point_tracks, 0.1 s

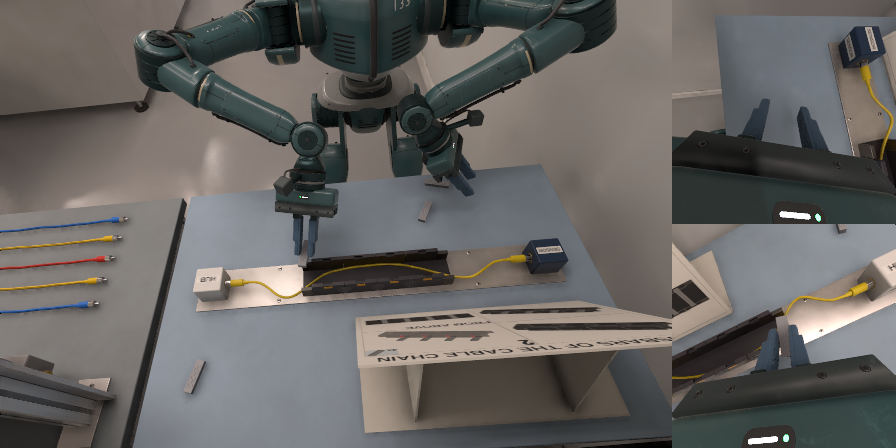R -61 49 695, -7 97 25, -98 -11 17, 15. L 289 -91 779, 67 56 48, -28 80 -54, 40. Base. Camera 673, -8 -57 -82
0: (306.8, 187.1, 0.665)
1: (312.5, 249.2, 0.692)
2: (295.2, 247.0, 0.698)
10: (438.1, 144.5, 0.721)
11: (466.2, 191.5, 0.762)
12: (468.4, 171.4, 0.795)
base: (0.000, 0.000, 0.000)

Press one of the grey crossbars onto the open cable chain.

0: (315.4, 193.3, 0.653)
1: (324.0, 255.2, 0.681)
2: (313.7, 255.4, 0.683)
10: (438.2, 144.4, 0.721)
11: (466.2, 191.5, 0.762)
12: (468.4, 171.4, 0.795)
